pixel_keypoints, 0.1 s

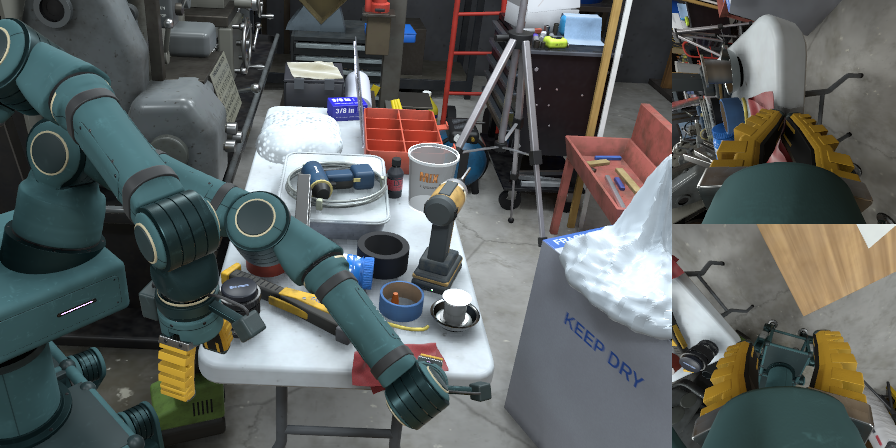R -164 168 803, -1 82 57, -37 52 -77, 58. L 152 253 1102, 22 10 97, -20 98 -6, 0. Camera 772, 4 -86 -51

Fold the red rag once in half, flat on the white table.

R363620522396684526366752541 L584748503589742503592724503
